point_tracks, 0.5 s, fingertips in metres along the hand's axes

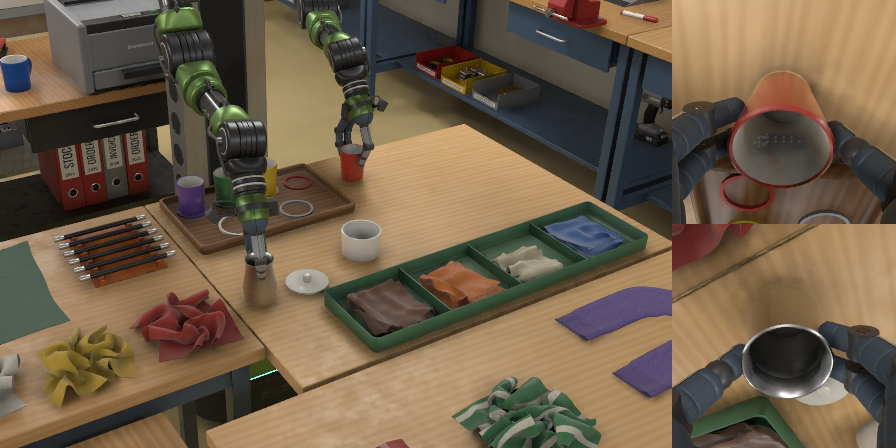R -144 74 1693, 6 85 52, -19 -50 84, 43, tips 0 -29 145, 12 31 146, -12 30 146. L 42 -164 2145, -7 88 47, 52 43 -73, 51, tips 0 34 145, 12 -34 146, -12 -35 146. Base. Camera 1003, 1 -86 -50
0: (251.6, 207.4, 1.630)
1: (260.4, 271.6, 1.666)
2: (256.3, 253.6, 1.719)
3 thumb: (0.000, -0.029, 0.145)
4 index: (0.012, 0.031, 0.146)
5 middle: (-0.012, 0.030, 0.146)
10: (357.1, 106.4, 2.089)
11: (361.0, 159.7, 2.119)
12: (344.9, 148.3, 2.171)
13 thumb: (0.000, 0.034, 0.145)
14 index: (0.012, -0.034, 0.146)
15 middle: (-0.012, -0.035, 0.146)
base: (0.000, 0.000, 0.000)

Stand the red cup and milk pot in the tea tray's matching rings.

0: (254.3, 171.4, 1.646)
1: (263.0, 233.6, 1.689)
2: (258.5, 221.2, 1.729)
3 thumb: (0.000, -0.017, 0.142)
4 index: (0.012, 0.020, 0.144)
5 middle: (-0.012, 0.020, 0.144)
10: (349.2, 90.1, 2.063)
11: (351.5, 143.1, 2.099)
12: (338.7, 134.3, 2.140)
13 thumb: (0.000, 0.022, 0.143)
14 index: (0.012, -0.023, 0.144)
15 middle: (-0.012, -0.023, 0.144)
